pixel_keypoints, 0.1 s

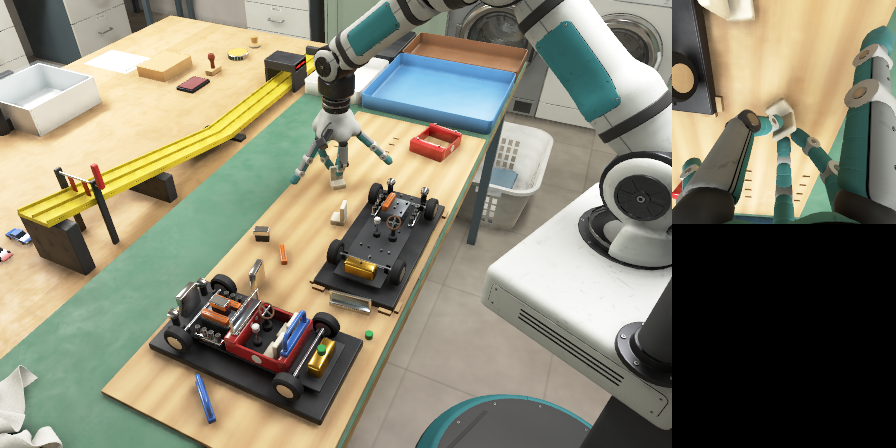R 1 -132 1193, 1 76 65, -32 -61 72, 17, tips 0 -16 147, 109 -35 132, 10 14 147, -10 14 147, -113 -36 129. Base. Camera 730, 0 -76 -65

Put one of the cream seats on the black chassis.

R499345501501418504497410498t500505500i504499496m497495500r504495500l499499499
